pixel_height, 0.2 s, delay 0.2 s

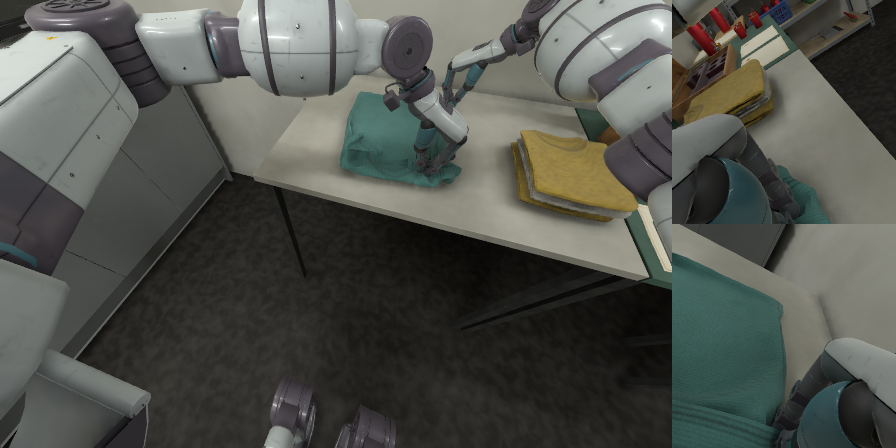R 364 377 706, 1 100 0, -77 0 63, 0, tips 19 54 154, 29 68 156, 6 60 154. L 218 375 409, 1 100 0, -97 0 23, 0, tips 21 -49 154, 29 -66 156, 6 -62 154. Base. Head 17 57. Camera 413, 0 84 55, 100 0 0

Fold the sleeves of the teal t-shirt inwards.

R454093059500505501501t506534485i500475489m501492495 L428159062499487499500t505464484i500525489m501510495
